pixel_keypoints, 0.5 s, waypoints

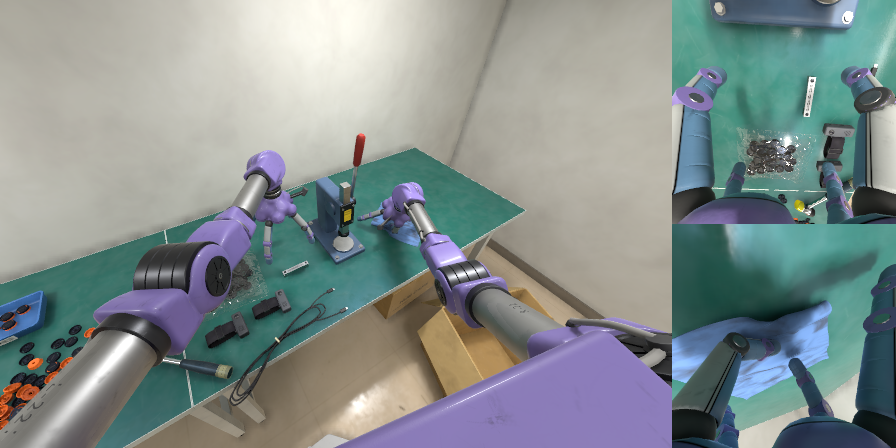R 248 -17 1117, 1 30 95, 1 -95 30, 24, tips 0 -20 177, 144 0 160, 0 24 179, -143 0 160. L -193 39 879, 0 72 69, 98 13 -13, 195, tips 0 110 179, 110 0 179, 0 -110 179, -110 0 179. Camera 784, 0 -72 -69

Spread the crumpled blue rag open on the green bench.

R566478513561500511560482513t500491505i503500497m500500500r497500497 L439476500
